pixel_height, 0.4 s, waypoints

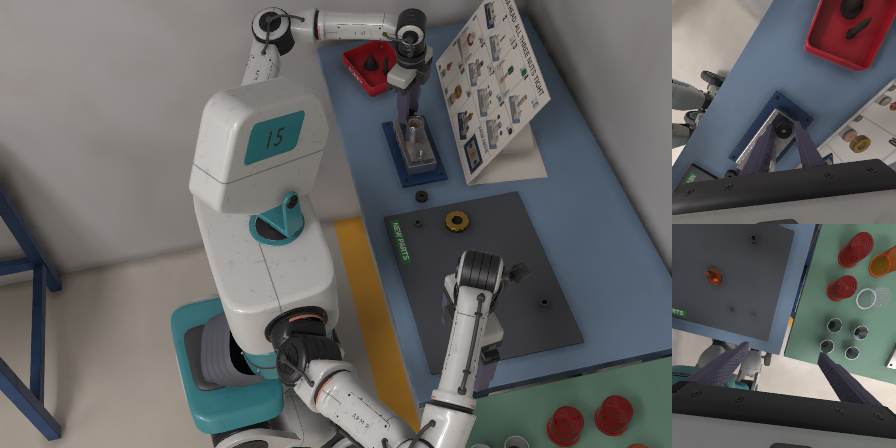R 173 1252 631, 0 100 0, 32 0 -95, 128. L 114 1357 1319, 0 100 0, 54 0 84, 36. Base. Camera 1425, -4 81 59, 100 4 0

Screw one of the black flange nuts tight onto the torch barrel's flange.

R464349173 L407111068500493500464 B500500500
